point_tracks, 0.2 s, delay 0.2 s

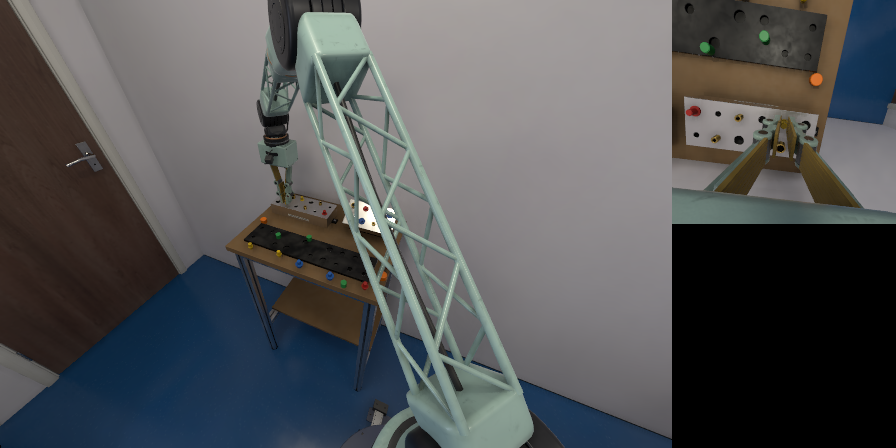R -212 -111 1025, 0 78 63, -91 -25 32, 12. Base. Head -21 39. Camera 1523, 0 -78 -63
0: (280.8, 170.7, 0.949)
1: (288.1, 197.5, 1.020)
2: (281.6, 195.8, 1.030)
base: (0.000, 0.000, 0.000)
head: (-0.367, 0.682)

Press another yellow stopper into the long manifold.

0: (281.1, 171.8, 0.952)
1: (288.3, 198.3, 1.023)
2: (282.2, 196.7, 1.033)
head: (-0.365, 0.683)
